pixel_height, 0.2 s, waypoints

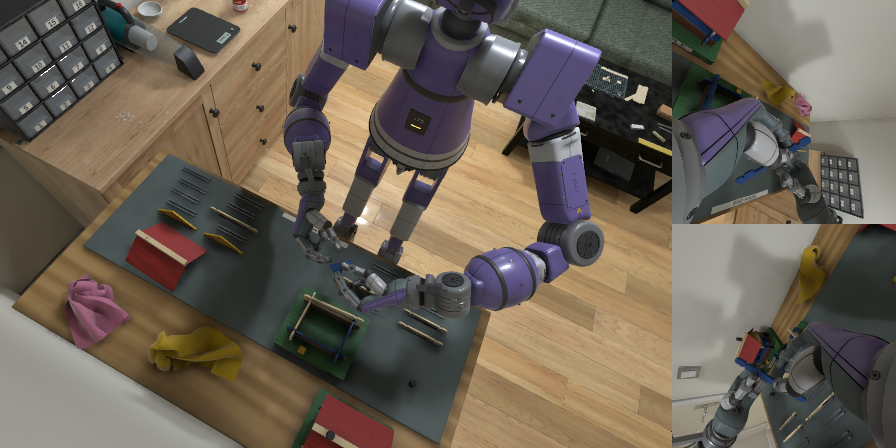R 71 771 336, 66 8 -74, -64 57 -51, 17, tips 15 31 124, 23 63 126, 6 63 125, -10 41 66. L 92 748 287, -75 0 66, 55 -57 62, 0, tips 15 -39 124, 23 -53 125, 7 -53 125, -10 -43 55. Base. Camera 970, 9 88 46, 99 -11 0

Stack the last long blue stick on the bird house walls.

R333255198499502499501t500501500i500500500m500499500r500500500 L341270221t502489496i499506498m499506497r500500500
